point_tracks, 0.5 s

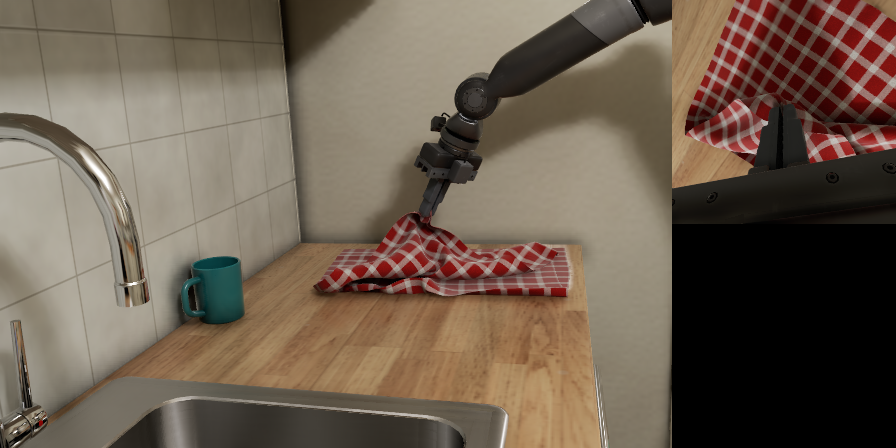R 170 -30 1253, -32 84 44, 82 1 57, 3. Camera 369, -7 -97 -21
0: (453.4, 149.1, 1.200)
1: (422.8, 206.7, 1.247)
2: (431.9, 207.0, 1.260)

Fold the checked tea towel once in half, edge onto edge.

0: (413.8, 158.6, 1.304)
1: (389.6, 213.6, 1.346)
2: (400.1, 214.9, 1.355)
